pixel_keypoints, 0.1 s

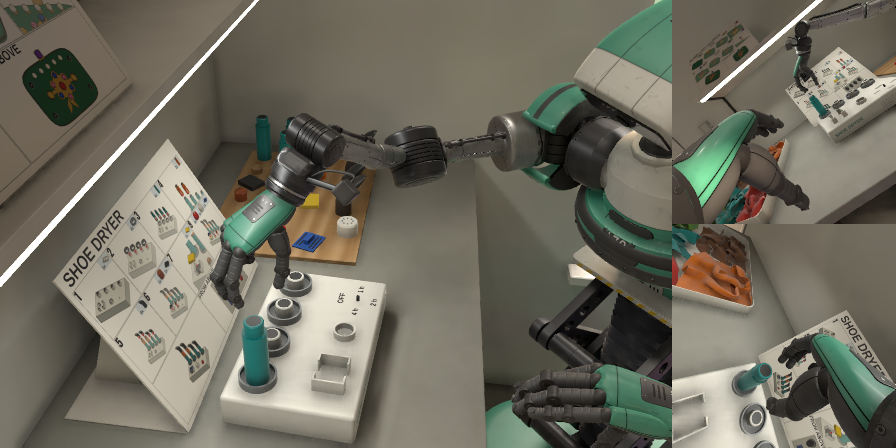R -110 90 965, -2 85 53, -83 28 -49, 52, tips 15 13 125, 24 80 125, 7 80 125, -10 41 66, -22 39 59. L 256 225 788, -59 56 58, 75 65 14, 96, tips 15 12 123, 21 -106 124, 4 -106 125, -13 -107 122, -28 -104 102. Base. Camera 806, 1 -84 -54

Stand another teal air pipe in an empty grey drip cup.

R422456542449552539403575541t500500500i500499500m500500500r500500500l500500500 L811723501756838501685745501 B500500500
